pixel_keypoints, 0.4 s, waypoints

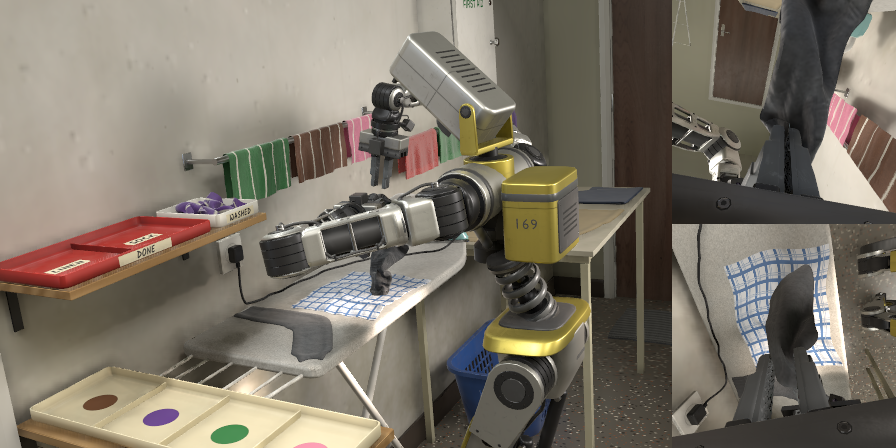R 107 -102 1853, -7 94 35, 84 24 -48, 20. L 99 -50 1835, 46 -26 85, -88 -2 47, 3. Base. Camera 1513, -10 -97 -24

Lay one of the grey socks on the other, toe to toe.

R549345495536415496554422493 L518486500537468499542468501 B500500500
